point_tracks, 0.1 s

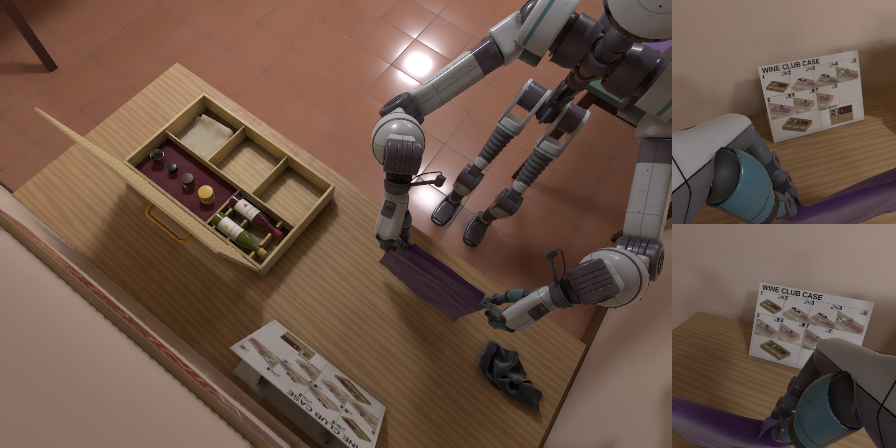R 177 52 1165, 34 51 79, -60 77 -23, 0, tips 21 49 154, 30 63 155, 5 62 155. L 393 205 1117, -34 3 94, 60 -76 24, 0, tips 21 -49 154, 30 -64 155, 6 -62 155. Base. Camera 2197, 8 -40 -91
0: (390.5, 219.3, 1.069)
1: (403.4, 239.5, 1.167)
2: (399.2, 245.4, 1.162)
3: (0.021, 0.049, 0.154)
4: (0.030, 0.063, 0.155)
5: (0.005, 0.062, 0.155)
10: (523.7, 311.0, 1.004)
11: (491.0, 300.2, 1.120)
12: (486.9, 306.5, 1.115)
13: (0.021, -0.049, 0.154)
14: (0.030, -0.064, 0.155)
15: (0.006, -0.062, 0.155)
base: (0.000, 0.000, 0.000)

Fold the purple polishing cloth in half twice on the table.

0: (390.4, 219.3, 1.069)
1: (403.3, 239.5, 1.167)
2: (399.1, 245.3, 1.162)
3: (0.023, 0.065, 0.149)
4: (0.029, 0.052, 0.151)
5: (0.006, 0.057, 0.153)
10: (523.8, 311.0, 1.004)
11: (491.1, 300.2, 1.120)
12: (487.0, 306.5, 1.115)
13: (0.023, -0.066, 0.149)
14: (0.029, -0.052, 0.151)
15: (0.007, -0.058, 0.152)
